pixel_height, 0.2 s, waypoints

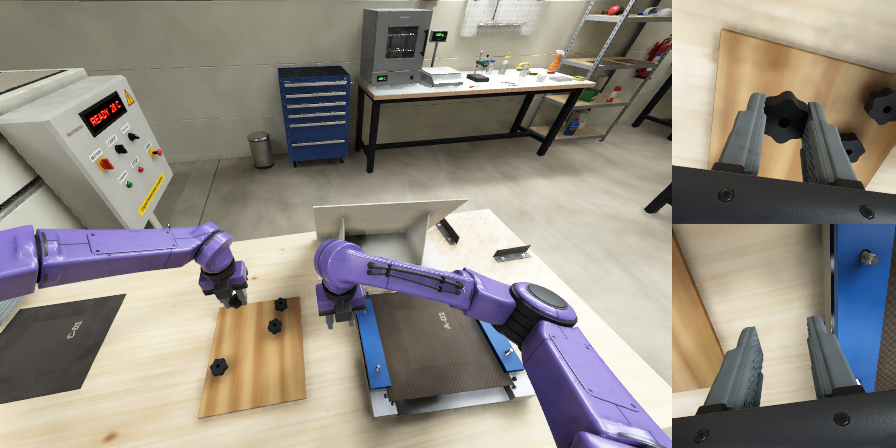R 9 562 288, 1 100 -1, 99 -1 16, 37. L -259 583 353, 0 100 1, 97 0 22, 31. Base. Camera 671, 0 67 74, 100 0 0

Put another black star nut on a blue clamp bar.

R305313111500509501505 L208289127499500500469 B500500500
